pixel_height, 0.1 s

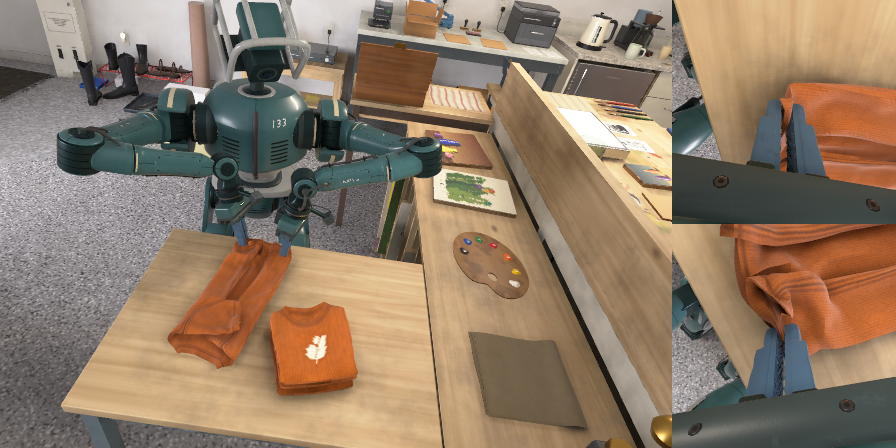R -161 756 873, 25 95 -19, -29 -11 -95, 4. L -46 757 848, -17 98 -6, -29 -11 -95, 7. Base. Camera 802, 7 61 79, 99 -12 0

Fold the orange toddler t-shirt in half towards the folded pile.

R242232069501500500499 L285242068500501500501 B500500500
